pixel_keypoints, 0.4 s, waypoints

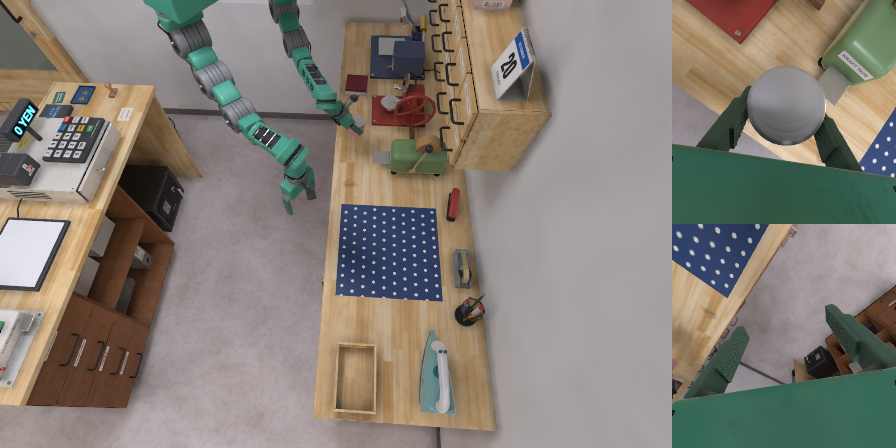R -121 -83 1244, 1 47 89, -62 70 -36, 104. L 93 -435 1610, 54 20 82, 36 82 -44, 70. Base. Camera 1392, -1 -47 -88

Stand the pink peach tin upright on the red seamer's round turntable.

R461433499476445499452481499 L506335499524362501517345498 B453497532
